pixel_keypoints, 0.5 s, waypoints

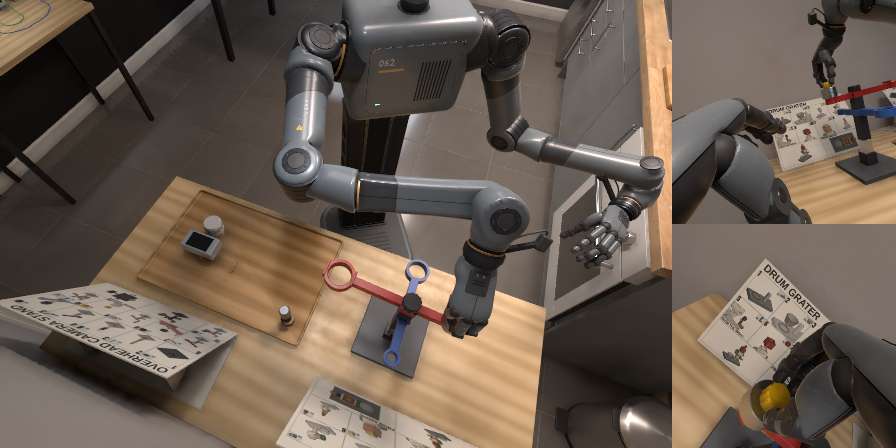R 237 172 665, -3 51 86, -28 82 -49, 25, tips 17 24 124, 25 68 125, 6 63 124, -14 43 56. L 582 48 869, -70 56 43, 29 -33 90, 96, tips 17 13 122, 29 -106 123, 6 -107 125, -18 -107 121. Base. Camera 976, 1 -51 -86

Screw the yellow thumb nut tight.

R649606497611617500637656497t500492499i501510499m500514500r500497507 L784486500
